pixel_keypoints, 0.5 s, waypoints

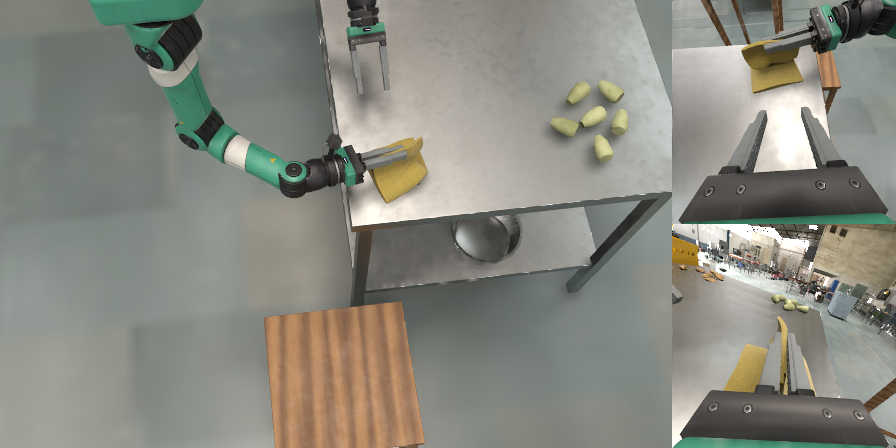R 140 -156 1615, 94 -26 22, 33 76 -56, 7. L 85 -312 1675, 15 95 27, -98 17 -8, 50. Base. Camera 2316, 1 -39 -92

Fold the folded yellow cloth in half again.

R506404524555380523558390525 L529214500521298500551291500 B500500500
